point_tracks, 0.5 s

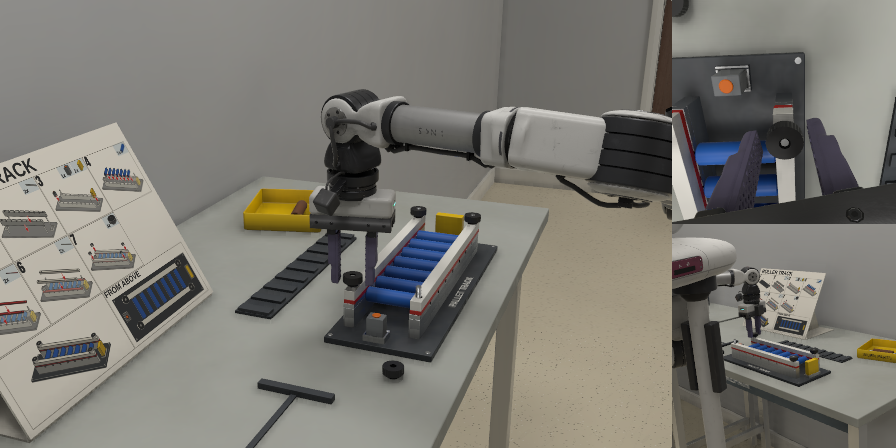R 24 70 1131, 1 94 34, -98 -6 19, 37. Base. Camera 1354, -1 -94 -34
0: (351.8, 191.5, 1.090)
1: (372.1, 274.7, 1.126)
2: (332.1, 271.8, 1.136)
base: (0.000, 0.000, 0.000)

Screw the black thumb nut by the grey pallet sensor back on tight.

0: (352.0, 191.4, 1.091)
1: (364.7, 271.0, 1.138)
2: (339.4, 275.5, 1.124)
